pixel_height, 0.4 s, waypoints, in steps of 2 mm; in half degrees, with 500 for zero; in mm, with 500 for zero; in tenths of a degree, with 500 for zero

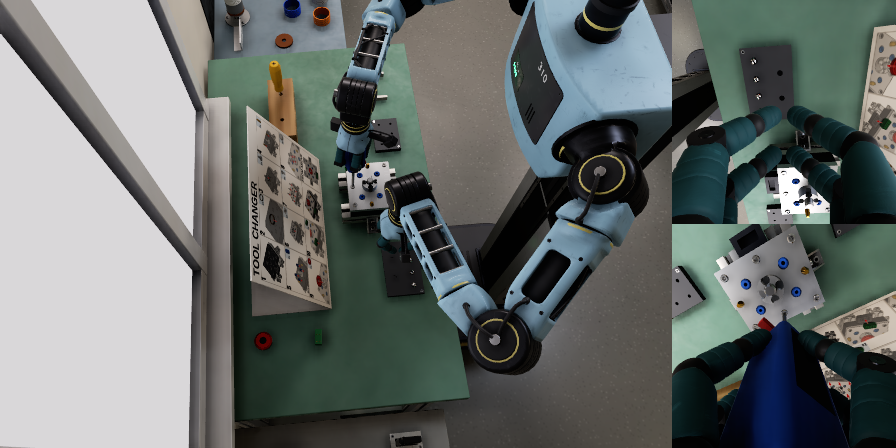R 16 1047 636, -2 100 1, -37 0 -93, 18, tips 20 -16 129, 19 18 130, -19 17 130, -19 -17 130. L 108 1072 440, 0 100 0, -100 0 -1, 3, tips 19 10 131, 19 -10 131, -19 -9 131, -19 10 131. Base. Camera 2106, -2 91 41, 100 2 0

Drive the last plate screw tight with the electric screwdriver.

R352156531500501500486t498525487i500461475m500462475r502539474 L396240517500500500499t500500500i500500500m500500500r500500500 B500500500
